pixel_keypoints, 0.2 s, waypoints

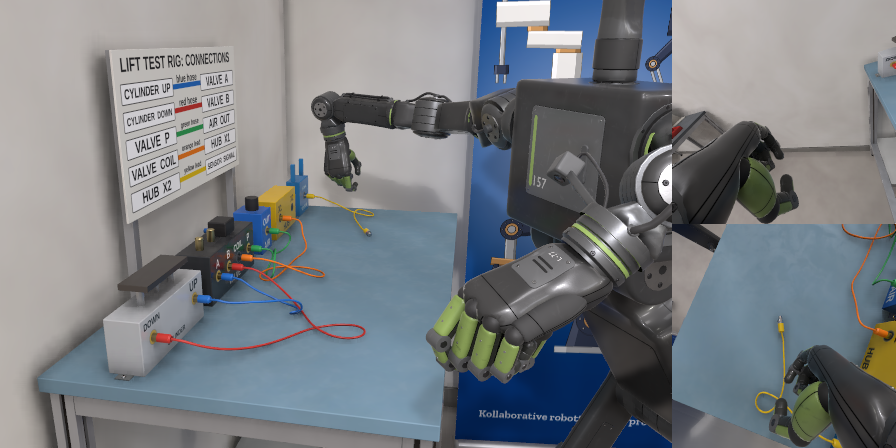R 59 -117 1672, 45 48 75, -19 87 -45, 11, tips 17 28 107, 17 66 108, 7 43 74, -10 40 66, -21 39 59. L 126 133 550, -19 88 43, 94 4 33, 12, tips 17 -28 106, 17 -66 108, 7 -44 74, -10 -40 66, -21 -39 60. Base. Camera 487, 0 -96 -29

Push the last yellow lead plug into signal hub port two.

R504390506526430497522442496t500499500i500500499m500500500r500500500l500500500 L682548499656720501622722498t500501500i500500500m500500499r500500500l501500500 B500500500
